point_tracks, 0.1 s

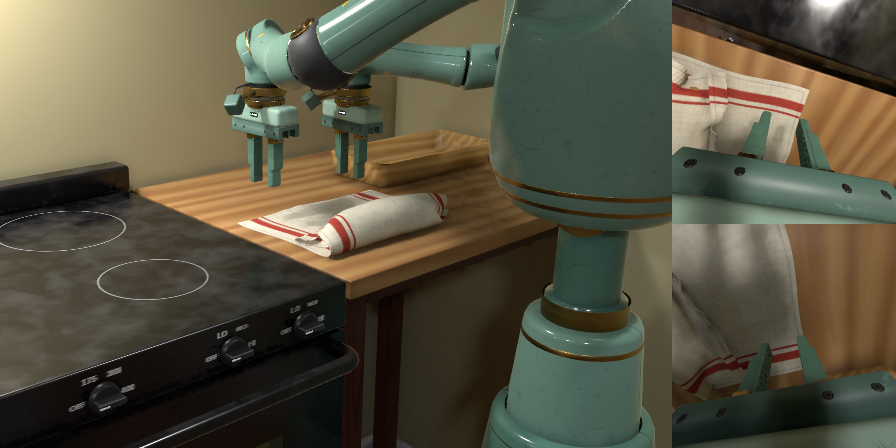R 27 -100 1611, -2 95 32, -67 -25 70, 33. L -117 -78 1461, -2 95 31, -73 -23 64, 33. Base. Camera 472, 2 -95 -31
0: (351.3, 102.5, 1.573)
1: (359.6, 171.0, 1.592)
2: (339.8, 165.1, 1.629)
10: (264.1, 103.3, 1.424)
11: (253.5, 172.5, 1.478)
12: (275.3, 178.6, 1.444)
base: (0.000, 0.000, 0.000)

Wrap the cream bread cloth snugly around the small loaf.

0: (346.7, 103.2, 1.564)
1: (355.1, 172.0, 1.584)
2: (334.7, 166.1, 1.620)
10: (264.2, 103.1, 1.424)
11: (253.6, 172.3, 1.478)
12: (275.4, 178.5, 1.445)
base: (0.000, 0.000, -0.022)
